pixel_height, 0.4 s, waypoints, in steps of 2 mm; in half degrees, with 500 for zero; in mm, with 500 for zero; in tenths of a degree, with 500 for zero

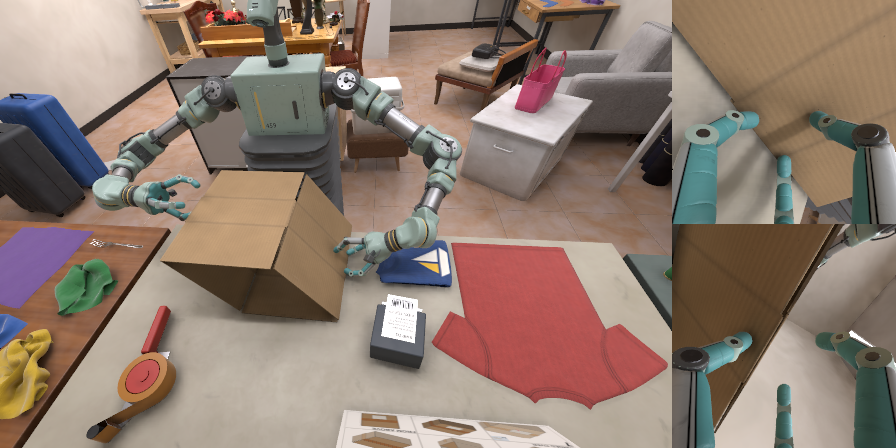R -434 510 619, 99 7 -14, 7 -100 0, 79, tips 0 -48 147, 41 24 146, -41 24 146. L -21 721 569, -84 53 11, -53 -85 7, 64, tips 0 40 147, 34 -20 147, -34 -20 147. Base. Camera 1561, -5 71 70, 100 7 0

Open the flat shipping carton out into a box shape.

R193198531500500500499t500501500i500500500m500500500 L345256420500500500501t500500500i501500500m499499501 B500500500
